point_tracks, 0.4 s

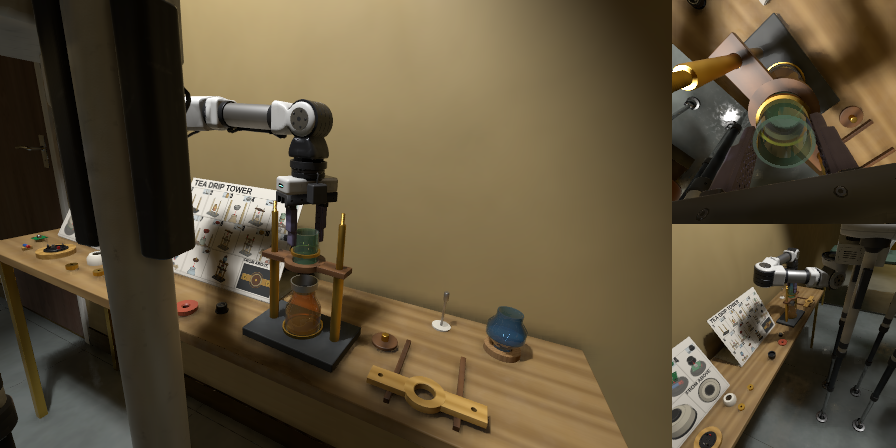R -60 26 630, -6 96 28, 81 -11 57, 51. Base. Camera 432, 6 -96 -28
0: (307.1, 176.3, 0.596)
1: (288.9, 238.7, 0.610)
2: (319.9, 233.8, 0.650)
base: (0.000, 0.000, 0.000)

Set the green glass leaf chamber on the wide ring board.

0: (307.0, 180.5, 0.599)
1: (291.9, 242.1, 0.616)
2: (317.0, 237.9, 0.648)
